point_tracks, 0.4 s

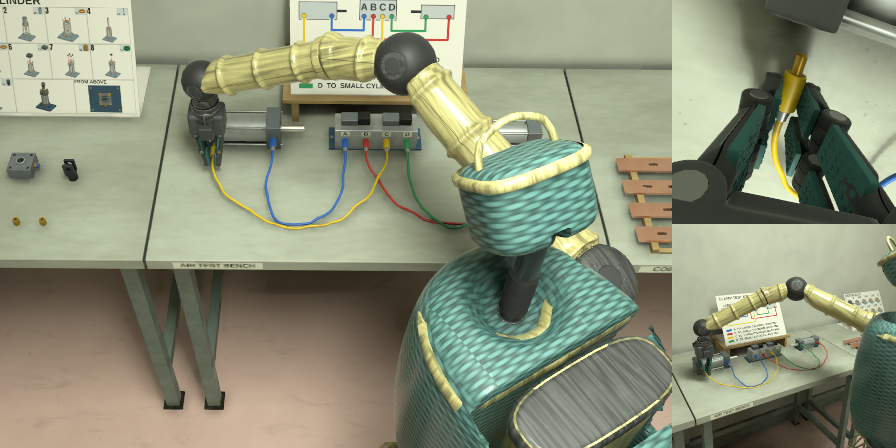R -292 -167 1927, -2 61 79, 100 1 1, 14. Base. Camera 1476, 1 -61 -79
0: (206.2, 116.4, 1.832)
1: (204.5, 152.5, 1.927)
2: (219.0, 152.6, 1.928)
base: (0.000, 0.000, 0.000)

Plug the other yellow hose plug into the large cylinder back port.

0: (203.8, 114.5, 1.836)
1: (205.3, 150.6, 1.931)
2: (213.7, 150.7, 1.931)
